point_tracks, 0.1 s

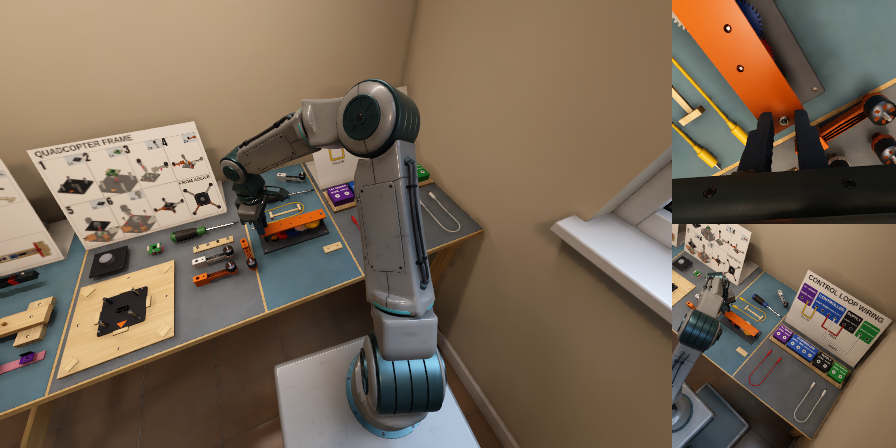R -218 10 750, 0 66 75, -8 75 -66, 18. Base. Camera 642, 0 -66 -75
0: (251.2, 196.7, 0.660)
1: (262.9, 221.8, 0.762)
2: (259.5, 231.5, 0.738)
base: (0.000, 0.000, 0.000)

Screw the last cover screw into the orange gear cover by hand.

0: (251.2, 196.8, 0.661)
1: (260.0, 222.2, 0.762)
2: (263.0, 231.0, 0.740)
